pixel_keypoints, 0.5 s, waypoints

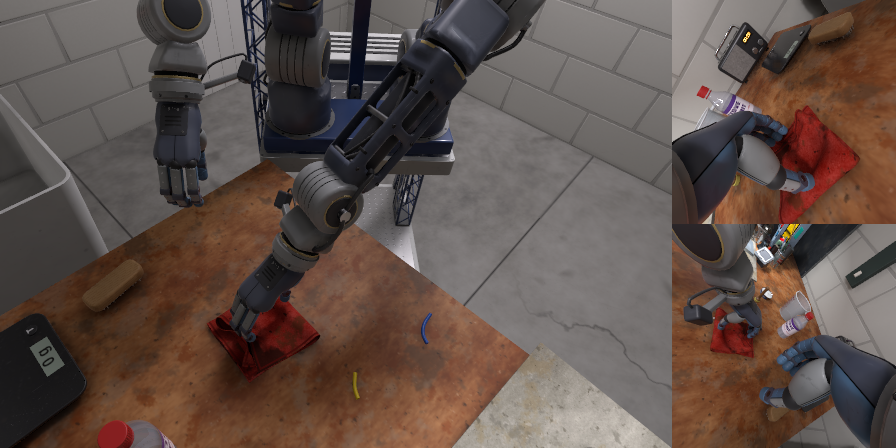R -194 -53 583, -5 64 77, 1 77 -64, 37, tips 13 15 105, 17 64 105, 3 64 105, -11 65 102. L -110 130 630, -6 65 76, 75 -47 47, 63, tips 12 -2 104, 18 -77 105, 3 -77 105, -11 -77 102. Camera 1475, 5 -64 -76

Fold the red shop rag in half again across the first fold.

R341335500366419502358466497t500500500i500501500m500500500r500499500 L424573541451614535406662534t500500500i500500500m500500500r500502500
